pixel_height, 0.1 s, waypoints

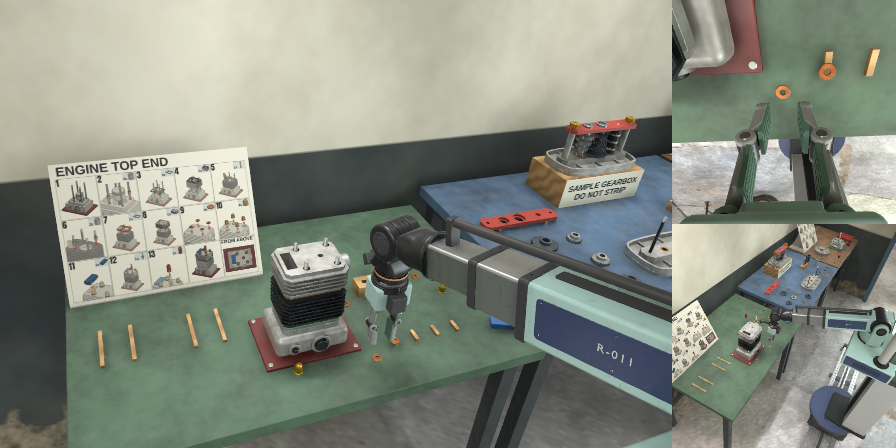R 150 783 840, 0 100 0, 93 0 37, 27. Base. Camera 850, 4 54 84, 100 -8 0

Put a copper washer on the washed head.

R379342041500500501500 B500500500
